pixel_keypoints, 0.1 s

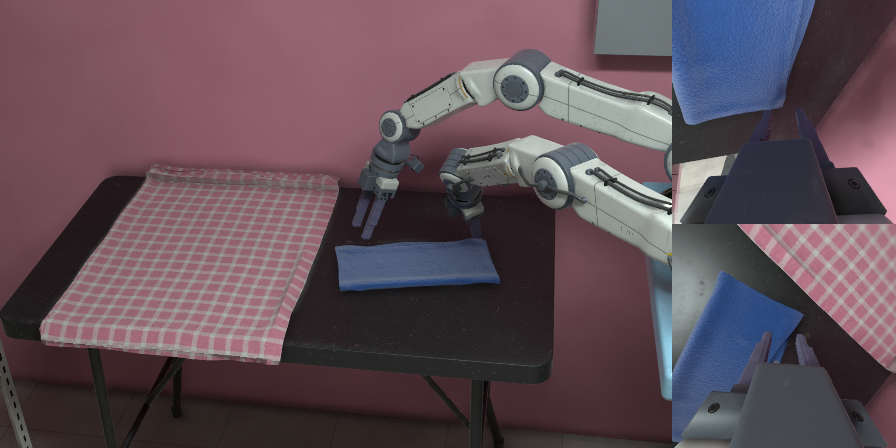R 55 6 2072, -29 83 48, -41 -56 72, 36. L 281 0 2050, 20 41 89, -37 -81 46, 34. Camera 1915, -5 -85 -53

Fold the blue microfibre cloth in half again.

R562426499555508503540489498 L633463492633489492635523491
